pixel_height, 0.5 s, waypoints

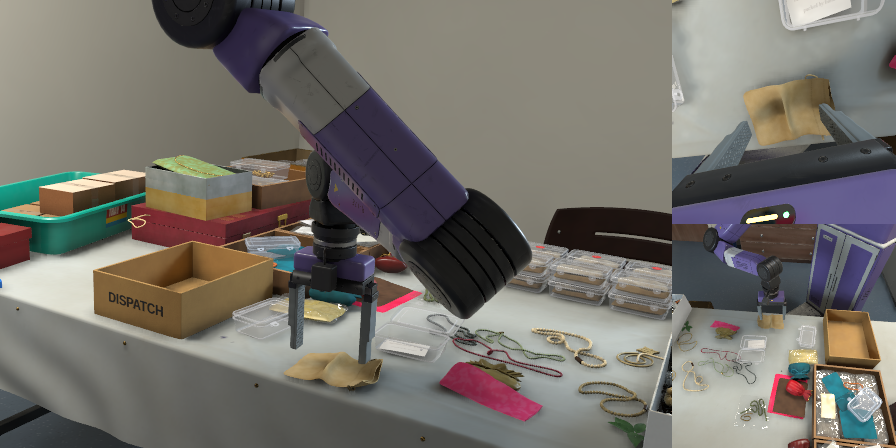R 13 434 1037, 0 100 0, 92 0 -40, 100. Camera 474, 1 23 97, 100 -5 0

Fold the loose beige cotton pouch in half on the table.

R334357023500500500503
